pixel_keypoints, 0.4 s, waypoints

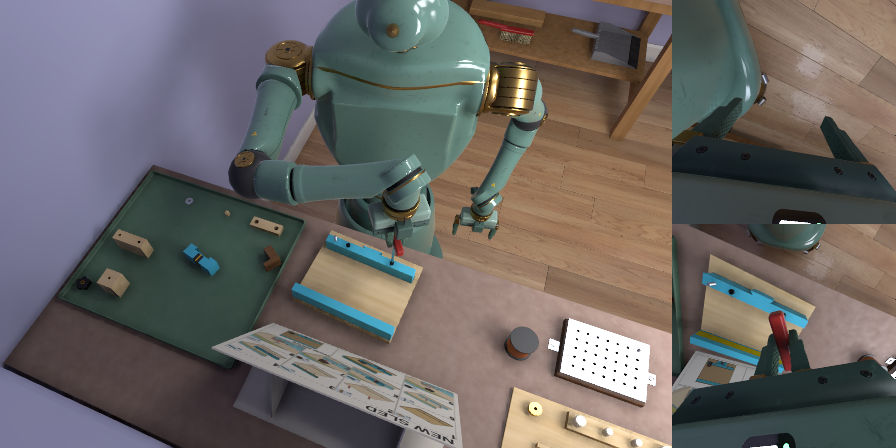R 124 33 1025, 3 53 85, 98 -19 8, 15. L 467 31 1682, 3 53 85, 99 13 -12, 110. Base. Camera 1871, -3 -53 -85

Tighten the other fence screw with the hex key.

R561476505552523506562524503 L642484500 B500500500
